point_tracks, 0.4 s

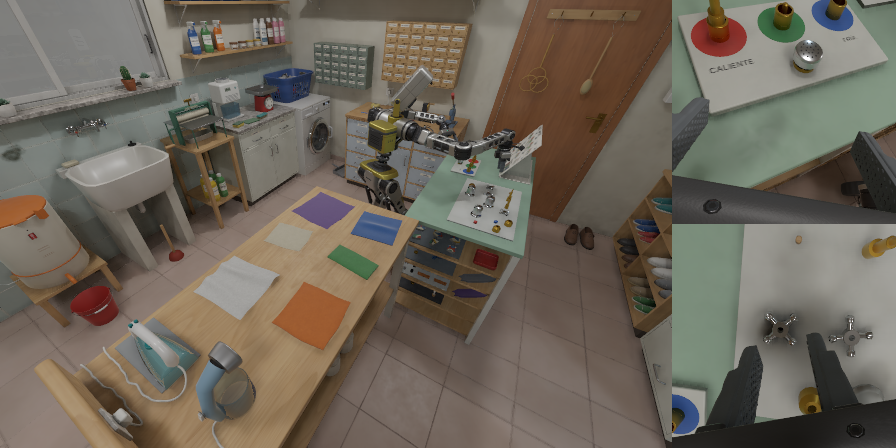R 994 -335 1692, 16 79 59, -19 62 -76, 36. L 867 -598 2104, 33 93 -15, -90 27 -34, 110. Base. Camera 1797, 1 -78 -63
0: (503.3, 148.8, 1.620)
1: (498.3, 165.5, 1.713)
2: (500.7, 169.7, 1.670)
10: (444.1, 129.4, 2.122)
11: (443.7, 145.0, 2.082)
12: (456.8, 142.0, 2.126)
base: (0.000, 0.000, 0.000)

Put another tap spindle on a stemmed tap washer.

0: (515.2, 155.1, 1.558)
1: (510.5, 172.7, 1.645)
2: (511.0, 176.8, 1.607)
